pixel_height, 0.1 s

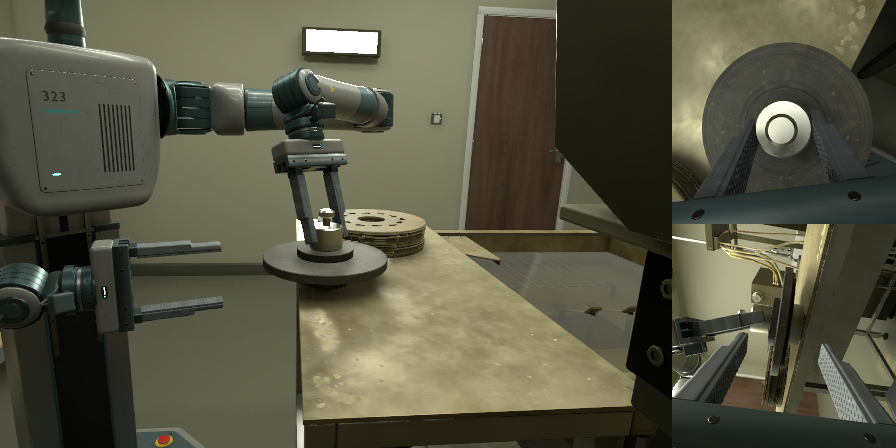R -187 235 654, 92 0 38, 0 100 0, 81. L -13 186 743, 22 94 -26, -76 0 -65, 57. Camera 272, 1 22 98, 100 -2 0

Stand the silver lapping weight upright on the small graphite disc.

R213274037 L325234086500500500490
